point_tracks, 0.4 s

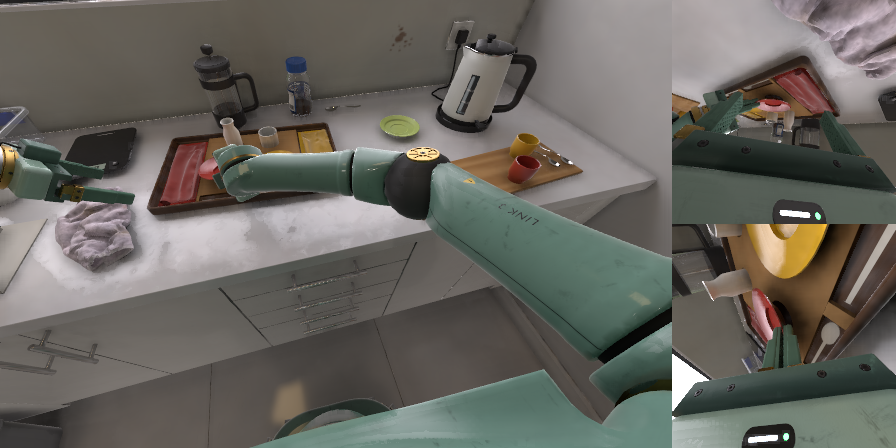R -259 -121 605, -49 -15 86, 35 87 35, 2. L -430 -74 464, 37 6 93, -82 -45 35, 109. Base. Head -12 52. Camera 451, 0 -62 -79
0: (237.2, 172.6, 0.502)
1: (228.0, 169.8, 0.601)
2: (232.5, 178.3, 0.609)
10: (5.9, 167.1, 0.353)
11: (92.3, 171.2, 0.487)
12: (125.6, 198.3, 0.442)
base: (0.000, 0.000, 0.000)
head: (-0.209, 0.907)

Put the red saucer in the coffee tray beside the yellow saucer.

0: (238.2, 173.5, 0.505)
1: (229.1, 171.0, 0.605)
2: (233.1, 178.5, 0.612)
10: (5.8, 167.1, 0.353)
11: (92.2, 171.2, 0.487)
12: (125.6, 198.3, 0.441)
head: (-0.210, 0.907)
